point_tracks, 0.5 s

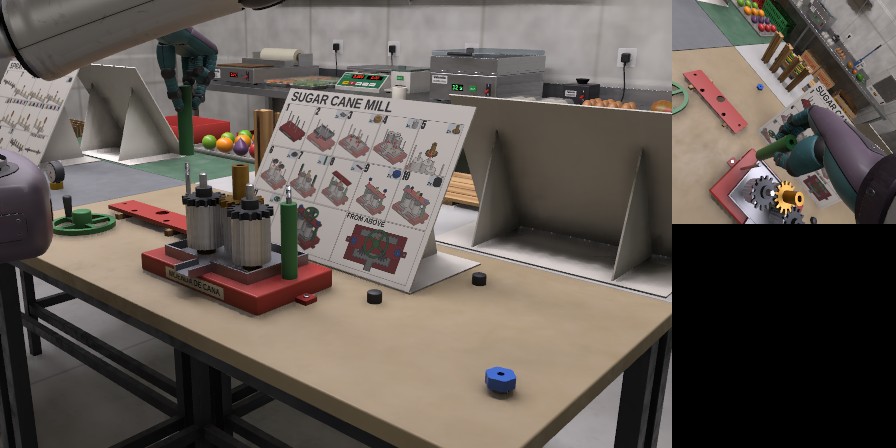R -245 -197 1133, 0 96 29, 40 -26 88, 15, tips 14 32 124, 24 63 125, 6 62 125, -10 43 55, -22 42 51. Base. Camera 391, 1 -96 -28
0: (178.1, 23.2, 1.099)
1: (176.3, 101.9, 1.118)
2: (189.3, 99.5, 1.149)
3: (0.014, 0.032, 0.124)
4: (0.024, 0.063, 0.125)
5: (0.006, 0.062, 0.125)
6: (-0.010, 0.043, 0.055)
7: (-0.022, 0.042, 0.051)
base: (0.000, 0.000, 0.000)

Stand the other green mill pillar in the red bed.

0: (178.2, 24.9, 1.082)
1: (178.4, 104.3, 1.106)
2: (185.9, 103.0, 1.124)
3: (0.016, 0.050, 0.118)
4: (0.023, 0.054, 0.123)
5: (0.005, 0.054, 0.122)
6: (-0.010, 0.044, 0.055)
7: (-0.022, 0.041, 0.052)
